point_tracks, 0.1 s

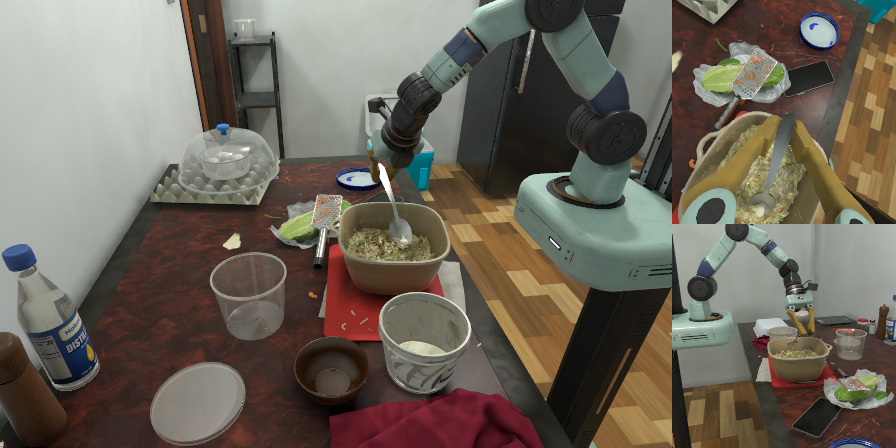R 94 -103 838, -15 43 89, 97 -13 23, 11. Camera 1281, -1 -86 -51
0: (398.7, 135.7, 0.731)
1: (374.3, 173.1, 0.834)
2: (388.8, 171.5, 0.841)

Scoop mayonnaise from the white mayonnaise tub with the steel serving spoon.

0: (404.9, 139.6, 0.706)
1: (379.5, 169.0, 0.817)
2: (389.0, 168.0, 0.821)
